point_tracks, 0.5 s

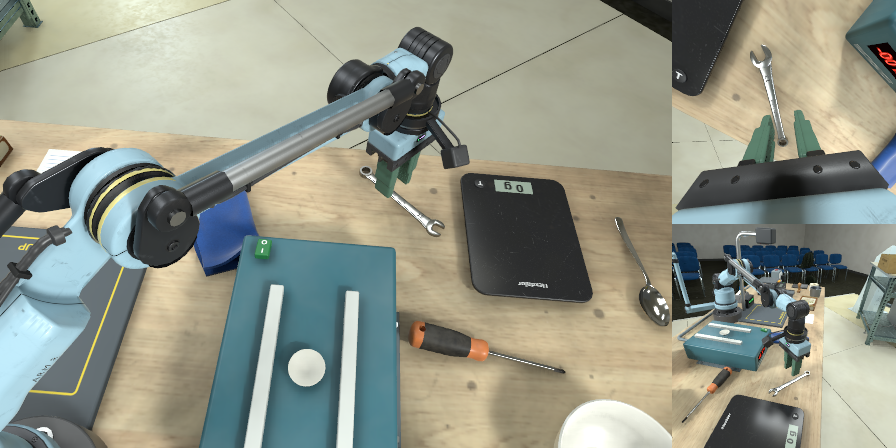R 86 -66 681, -5 56 82, -72 55 -42, 30. Camera 1481, 5 -56 -83
0: (407.4, 118.6, 0.583)
1: (403.6, 170.6, 0.692)
2: (381.3, 187.4, 0.671)

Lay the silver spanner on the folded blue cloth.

0: (418.7, 117.5, 0.585)
1: (413.1, 169.1, 0.695)
2: (391.5, 186.0, 0.674)
